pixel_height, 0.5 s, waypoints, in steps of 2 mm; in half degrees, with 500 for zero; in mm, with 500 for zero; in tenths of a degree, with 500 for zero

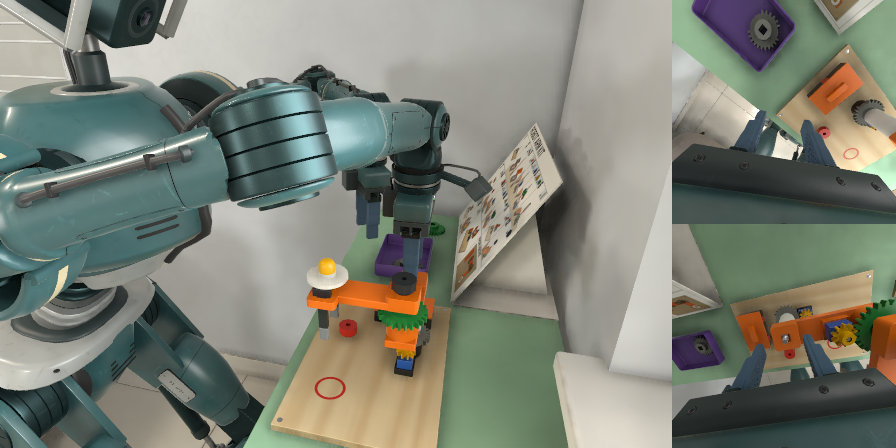R 114 356 630, 3 100 5, -26 6 -96, 52. L 56 381 811, 0 100 0, 25 0 -97, 50. Base. Camera 1253, 0 42 91, 100 0 0

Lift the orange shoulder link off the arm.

R413275437 L366224436 B500500500
